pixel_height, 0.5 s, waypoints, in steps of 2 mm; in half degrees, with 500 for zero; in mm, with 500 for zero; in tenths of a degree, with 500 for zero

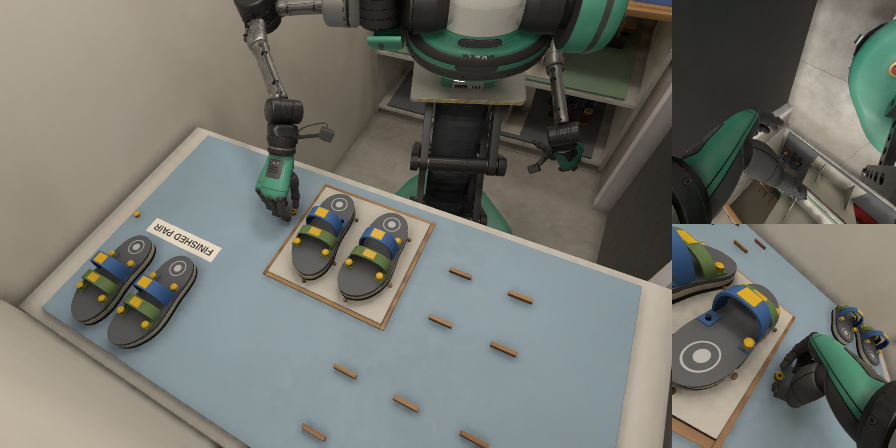R -177 730 560, 6 100 -3, -39 -1 -92, 13, tips 15 27 124, 15 66 125, 7 44 75, -10 40 66, -21 39 60. L 545 944 872, -5 61 79, -72 -57 39, 96, tips 15 12 123, 21 -106 124, 4 -106 125, -13 -107 122, -28 -104 102. Base. Camera 1596, -8 81 58, 99 10 0

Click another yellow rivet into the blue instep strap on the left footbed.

R291210433496500502499t500502501i500500500m500500500r500500500l500500500 L549154326 B500500500
